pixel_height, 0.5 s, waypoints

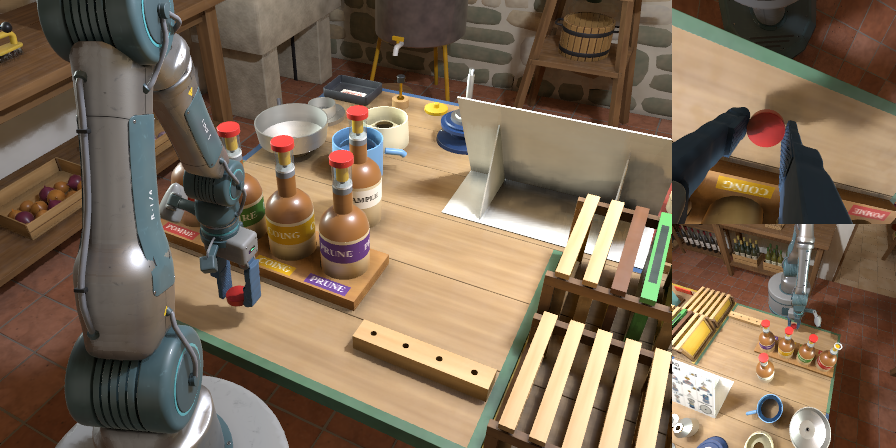R -230 775 816, -7 100 4, -90 -8 43, 41. Base. Camera 829, -3 61 79, 100 4 0

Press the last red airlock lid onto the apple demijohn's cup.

R223268105500500500490 B500500500
